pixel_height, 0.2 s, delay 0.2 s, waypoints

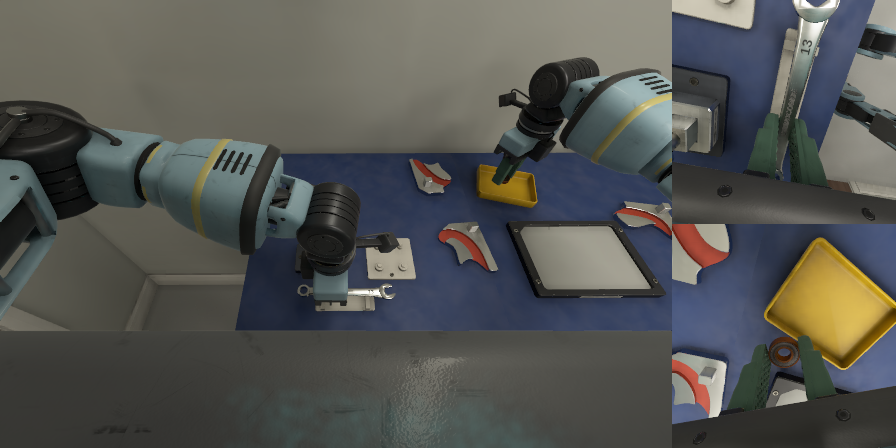R 369 469 472, -1 100 -1, 84 1 54, 27. L -7 499 215, 0 100 -1, -1 -1 -100, 12. Base. Head 0 54. Camera 551, 0 81 59, 100 0 0

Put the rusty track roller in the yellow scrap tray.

R508173067500501500494 L332292040499500501488 B500500500 E500500
